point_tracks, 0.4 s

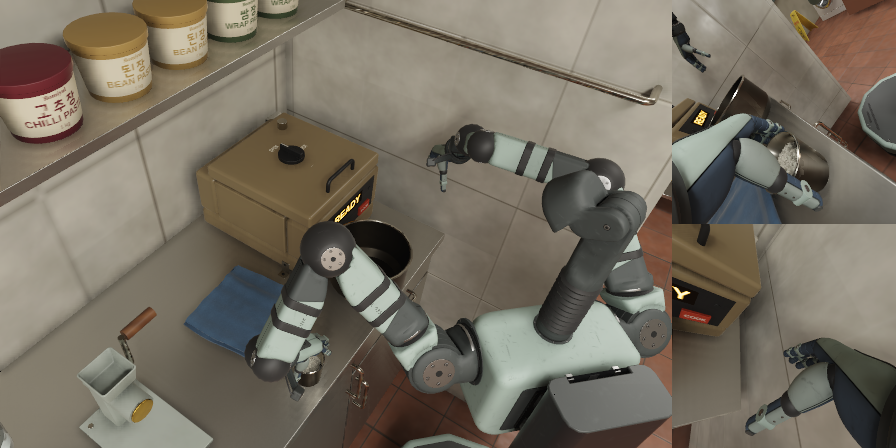R 254 -123 1325, -4 71 70, -19 -70 69, 81, tips 13 -10 103, 18 89 104, 3 90 105, -11 90 102. L -54 307 1141, 2 66 75, -69 55 -47, 81, tips 13 10 103, 18 -89 104, 3 -89 105, -11 -90 102. Camera 1086, 5 -71 -71
0: (445.0, 135.0, 1.241)
1: (442.5, 187.4, 1.290)
2: (429.6, 162.1, 1.360)
3: (0.013, -0.010, 0.103)
4: (0.018, 0.089, 0.104)
5: (0.003, 0.090, 0.105)
6: (-0.011, 0.090, 0.102)
10: (306.8, 337.0, 1.051)
11: (293.2, 380.6, 1.117)
12: (326.2, 349.2, 1.164)
13: (0.013, 0.010, 0.103)
14: (0.018, -0.089, 0.104)
15: (0.003, -0.089, 0.105)
16: (-0.011, -0.090, 0.102)

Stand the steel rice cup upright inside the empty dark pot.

0: (444.9, 135.1, 1.241)
1: (442.3, 187.4, 1.291)
2: (429.4, 162.1, 1.360)
10: (306.6, 337.0, 1.051)
11: (294.6, 379.2, 1.119)
12: (324.7, 350.5, 1.162)
13: (0.013, 0.002, 0.104)
14: (0.018, -0.080, 0.105)
15: (0.003, -0.081, 0.105)
16: (-0.010, -0.081, 0.102)
